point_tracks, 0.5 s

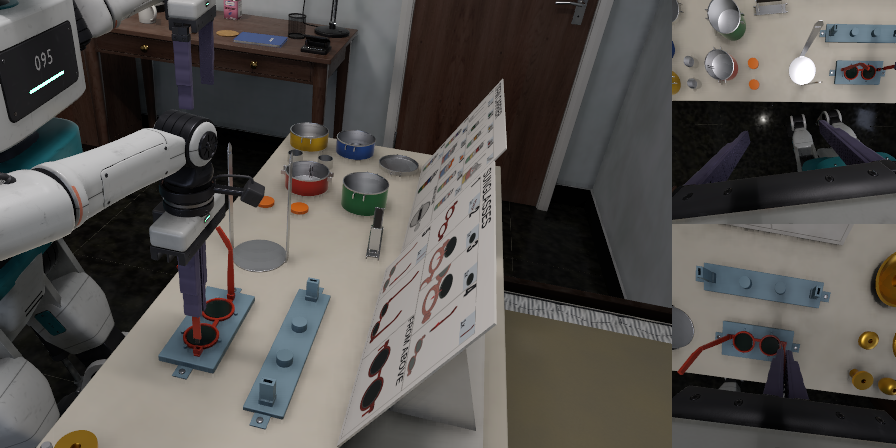R -203 116 827, -8 85 53, -22 50 -84, 3. L -255 -248 1055, -8 85 53, -7 52 -85, 128. Camera 659, 8 -85 -53
0: (189.8, 234.1, 0.764)
1: (197.5, 298.9, 0.837)
2: (190.5, 308.8, 0.817)
10: (193.0, 20.9, 0.992)
11: (184.4, 102.0, 0.992)
12: (206.9, 76.0, 1.118)

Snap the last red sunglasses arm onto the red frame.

0: (189.3, 235.7, 0.764)
1: (196.6, 300.9, 0.835)
2: (190.6, 309.6, 0.818)
10: (192.9, 20.9, 0.992)
11: (184.4, 102.1, 0.992)
12: (206.8, 76.0, 1.118)
